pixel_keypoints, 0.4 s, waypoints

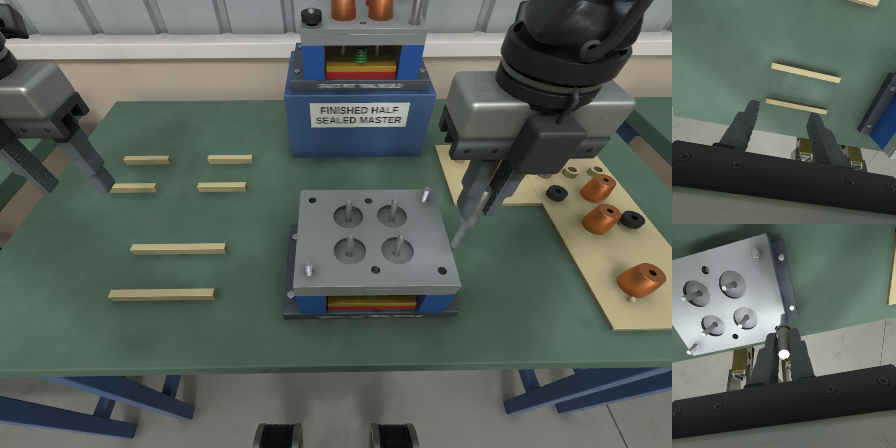R 144 -23 310, 0 61 79, 100 -1 1, 13. L -299 -50 351, 0 62 79, 100 0 0, 56. Base. Head 0 52. Camera 419, 0 -62 -79

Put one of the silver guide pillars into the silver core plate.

R687339465618501475638501475 L144277499 B500500500 E500500
